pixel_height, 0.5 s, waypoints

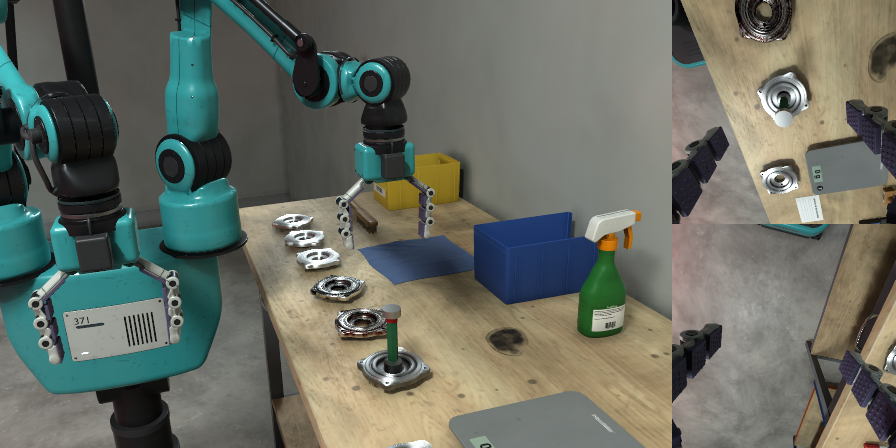R -271 359 647, 0 100 0, 96 0 26, 116. L 63 360 959, 0 100 0, 96 0 26, 116. Camera 581, -2 32 95, 100 5 0

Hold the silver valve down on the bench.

R159343205492477487436 L387246216500500500436
